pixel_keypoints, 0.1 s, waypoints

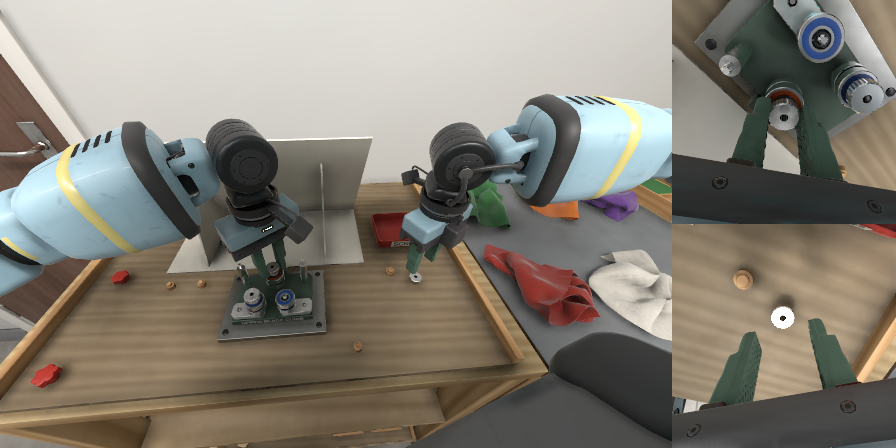R 162 68 453, 0 75 66, 82 -38 42, 41. L -113 74 426, 0 75 66, -76 43 -49, 23. Base. Camera 1288, 0 -75 -66

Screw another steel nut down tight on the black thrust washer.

R602477499573562500595542499 L421482496430564513441558481 B500500500
